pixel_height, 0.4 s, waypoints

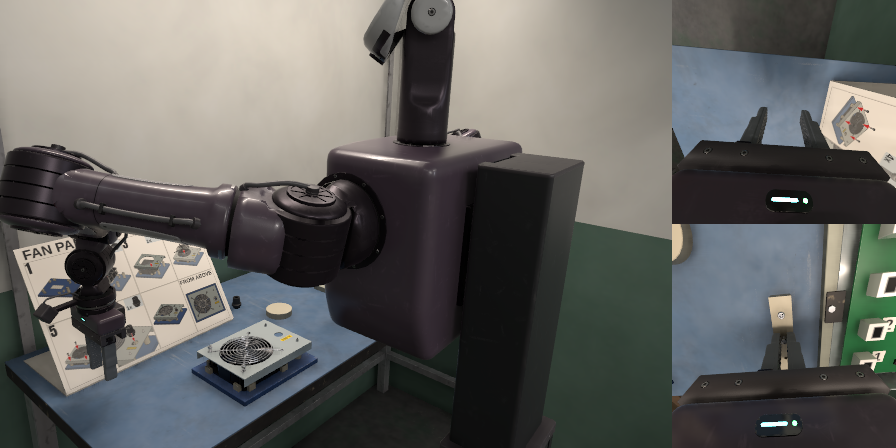R 52 584 1229, 0 100 0, 64 0 77, 8. L -416 540 829, 0 100 0, -77 0 64, 45. Base. Camera 622, 1 29 96, 100 -3 0

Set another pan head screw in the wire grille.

R349297047500500500492 L102366082 B500500500
